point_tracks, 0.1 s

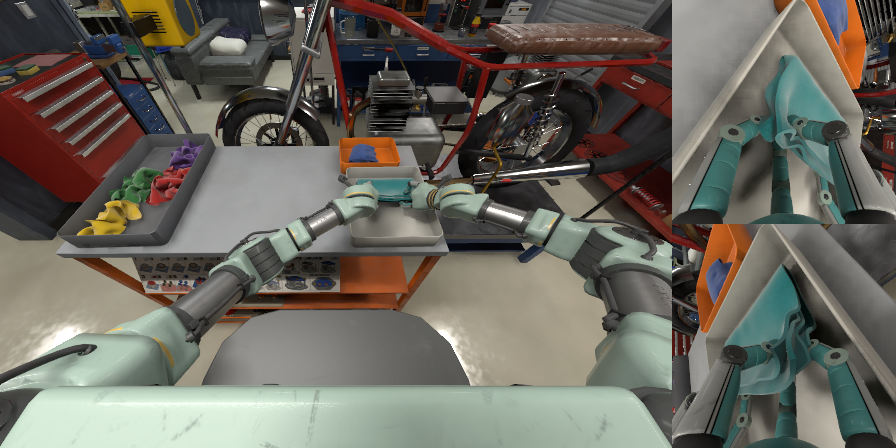R 250 -100 795, -25 -18 95, 21 95 23, 13, tips 0 -9 145, 10 15 148, -10 14 148. L 111 -98 794, 23 -18 96, 19 -95 -23, 13, tips 0 10 145, 10 -15 148, -10 -13 148. Base. Head 0 52. Camera 1490, 0 -61 -79
0: (427.1, 197.3, 0.681)
1: (404.9, 190.3, 0.791)
2: (406.2, 199.5, 0.799)
3: (0.000, -0.009, 0.145)
4: (0.010, 0.015, 0.148)
5: (-0.010, 0.014, 0.148)
10: (362.7, 197.9, 0.679)
11: (367.4, 190.7, 0.790)
12: (365.3, 199.9, 0.798)
13: (0.000, 0.010, 0.145)
14: (0.010, -0.015, 0.148)
15: (-0.010, -0.013, 0.148)
base: (0.000, 0.000, 0.000)
head: (0.000, 0.907)

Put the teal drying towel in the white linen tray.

0: (427.1, 201.2, 0.681)
1: (405.2, 195.5, 0.793)
2: (405.9, 201.0, 0.798)
3: (0.000, 0.010, 0.133)
4: (0.010, 0.006, 0.147)
5: (-0.010, 0.006, 0.147)
10: (362.8, 201.7, 0.679)
11: (367.0, 195.7, 0.792)
12: (365.8, 201.2, 0.796)
13: (0.000, -0.008, 0.133)
14: (0.010, -0.005, 0.147)
15: (-0.010, -0.006, 0.147)
head: (-0.001, 0.907)
